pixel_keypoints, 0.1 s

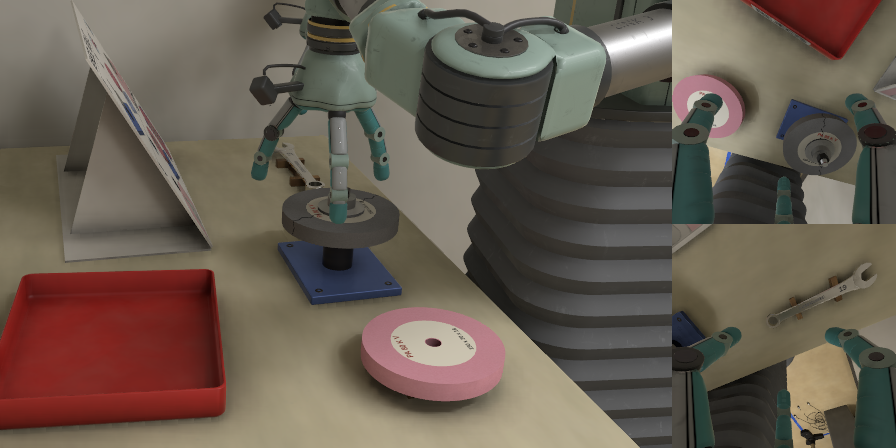R -14 -196 1287, -6 92 40, 61 -28 74, 104, tips 0 -61 147, 52 30 147, -52 30 147. L -11 -47 921, -6 91 40, -93 -20 31, 142, tips 0 82 147, 71 -41 147, -71 -41 147. Base. Camera 493, 6 -91 -40

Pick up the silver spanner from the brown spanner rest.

R486215536480340534484315535t500510500i491495499m509495499 L496279500425417500558455500
